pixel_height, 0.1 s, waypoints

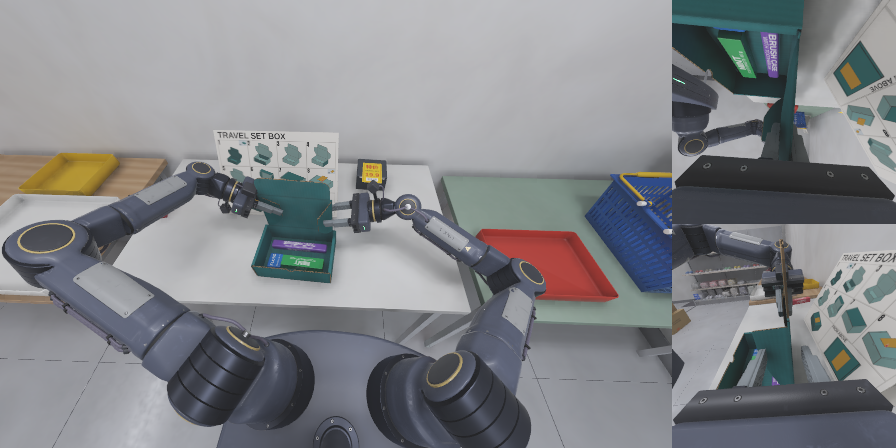R -20 546 435, -96 28 9, 10 0 100, 49. L -171 542 456, 88 47 -9, 10 0 99, 11. Base. Camera 710, 0 80 59, 100 0 0

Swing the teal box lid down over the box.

R325215164500500499496 L281209169500499501498 B500500500
